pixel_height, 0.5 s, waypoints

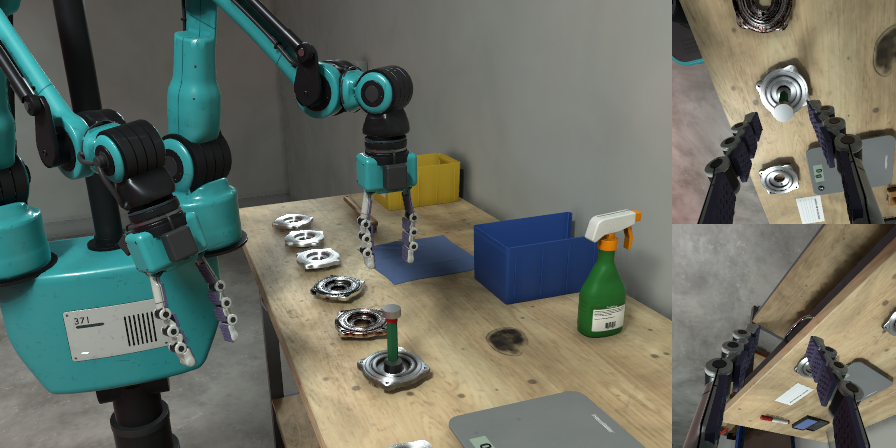R -189 396 730, 27 96 -10, 74 -14 65, 52. L 64 372 942, 0 100 0, 96 0 27, 52. Camera 581, -2 32 95, 100 5 0

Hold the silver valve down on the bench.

R293326140478438464499 L390267189500500500500
